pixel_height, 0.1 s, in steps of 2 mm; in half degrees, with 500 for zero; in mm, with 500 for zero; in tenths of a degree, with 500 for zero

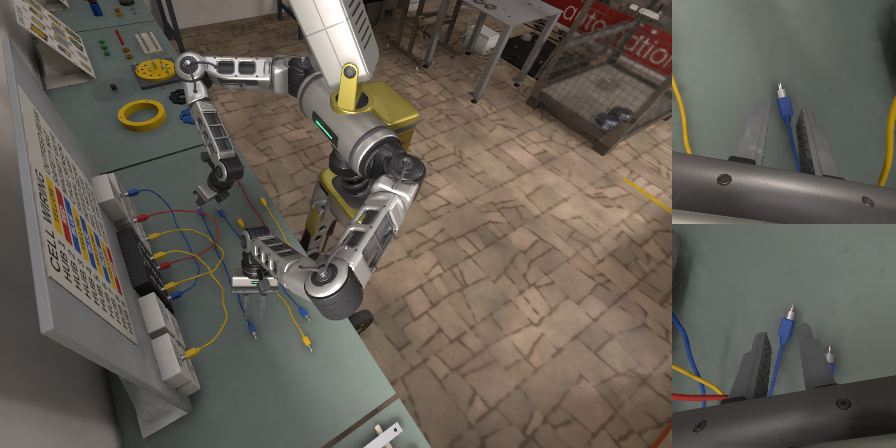R -351 852 704, -55 82 15, 52 20 83, 25. L -140 853 334, -4 84 -54, -99 -11 -10, 25. Base. Camera 1743, 7 80 60, 100 -8 0

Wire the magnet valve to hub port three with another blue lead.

R202200443500500500500 L252314442500501500500
